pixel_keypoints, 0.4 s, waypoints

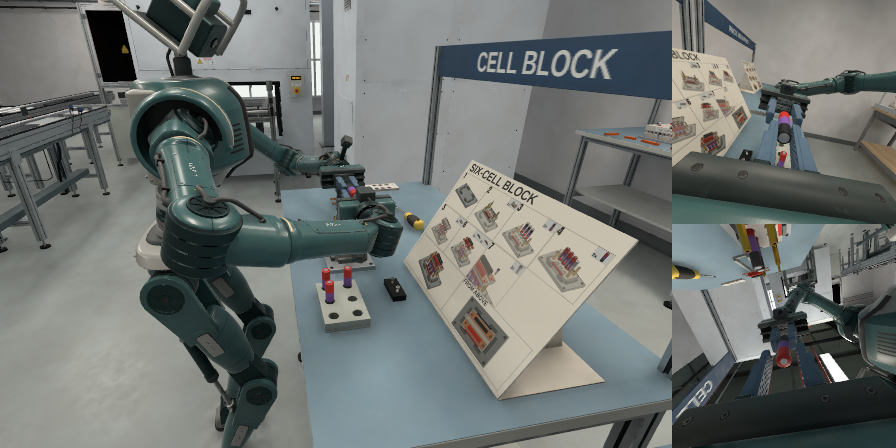R 41 -65 810, -18 -41 90, -98 8 -16, 34. L 33 -83 851, 18 41 -89, -98 8 -16, 17. Base. Camera 484, -1 -91 -42

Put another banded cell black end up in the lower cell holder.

R534493454531465465507467464 L502415513507444524516443521 B500500500
